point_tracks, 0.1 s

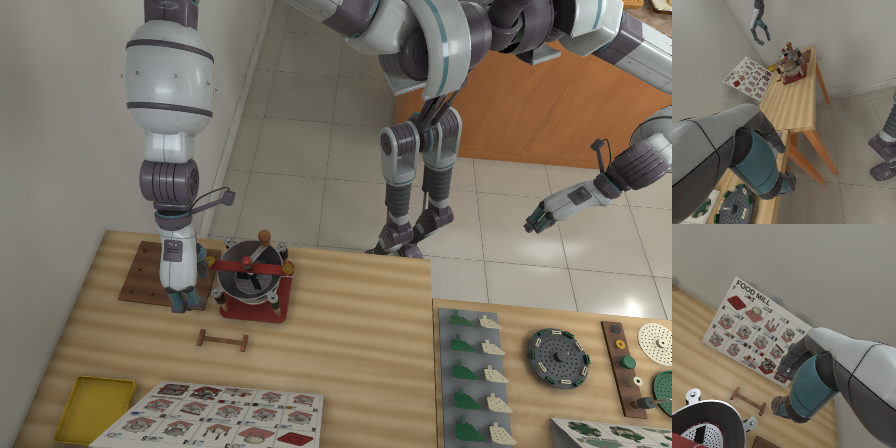R -293 132 845, -3 49 87, -11 87 -49, 40, tips 22 28 153, 34 88 155, 9 88 154. L 537 0 1043, -6 48 87, 91 -33 24, 23, tips 21 -28 153, 22 -88 154, 9 -54 93. Base. Camera 1113, 3 -50 -87
0: (180.0, 262.3, 0.740)
1: (201.4, 271.8, 0.860)
2: (193.7, 298.2, 0.831)
3: (0.022, 0.028, 0.153)
4: (0.034, 0.088, 0.155)
5: (0.009, 0.088, 0.154)
10: (564.9, 198.4, 0.938)
11: (545.6, 220.3, 1.048)
12: (532.7, 225.7, 1.038)
13: (0.021, -0.028, 0.153)
14: (0.022, -0.088, 0.154)
15: (0.009, -0.054, 0.093)
base: (0.000, 0.000, 0.000)

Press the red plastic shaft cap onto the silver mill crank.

done
